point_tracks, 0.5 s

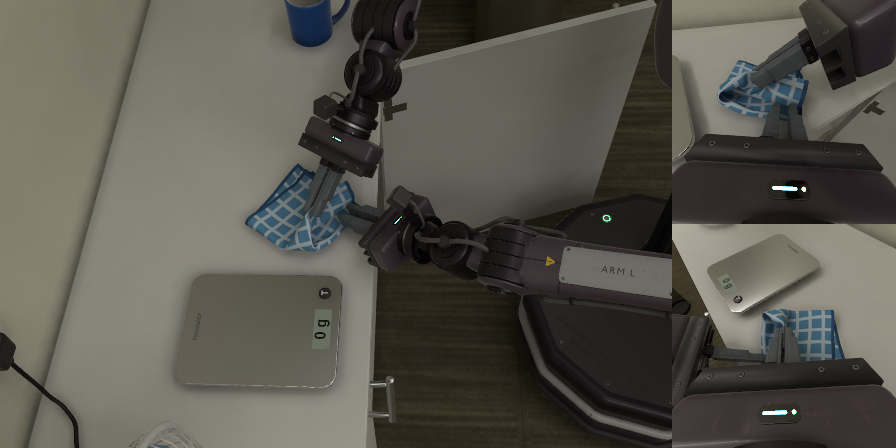R -31 -26 1168, -41 89 19, -81 -45 37, 2. L 23 -12 1189, -68 -23 70, 62 -68 38, 11. Camera 1734, -8 -54 -84
0: (347.0, 131.2, 1.145)
1: (319.8, 209.0, 1.163)
2: (307.7, 202.4, 1.172)
10: (410.1, 233.8, 1.105)
11: (356.8, 207.7, 1.195)
12: (344.0, 221.8, 1.183)

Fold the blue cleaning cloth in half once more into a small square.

0: (343.1, 126.4, 1.149)
1: (318.8, 205.0, 1.167)
2: (307.5, 199.6, 1.174)
10: (410.1, 234.9, 1.107)
11: (357.3, 209.1, 1.197)
12: (344.2, 223.5, 1.185)
